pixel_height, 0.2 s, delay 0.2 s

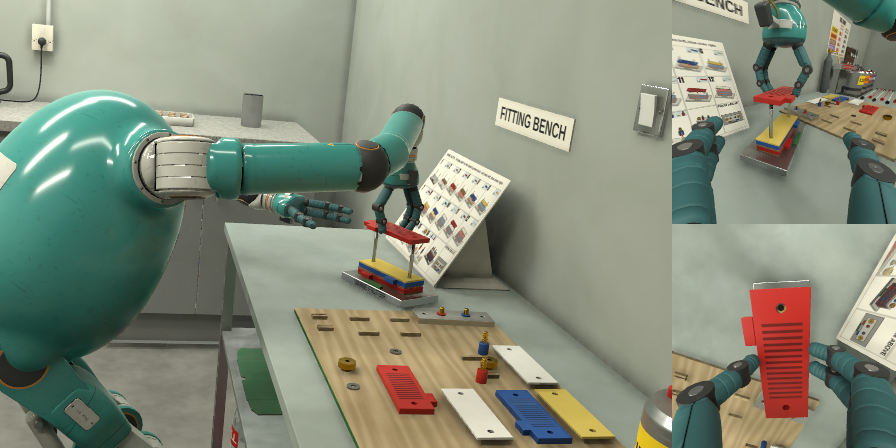R 178 431 1794, 0 100 0, 80 0 60, 52, tips 0 -35 146, 12 34 146, -12 34 146. L 32 454 1878, 84 8 -54, -54 0 -84, 126, tips 0 75 145, 12 -74 147, -12 -74 147. Base. Camera 583, 3 24 97, 99 -11 0

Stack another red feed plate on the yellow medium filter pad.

R393226148500500500485t500506499i500495499m500496499 L328219129 B500500500
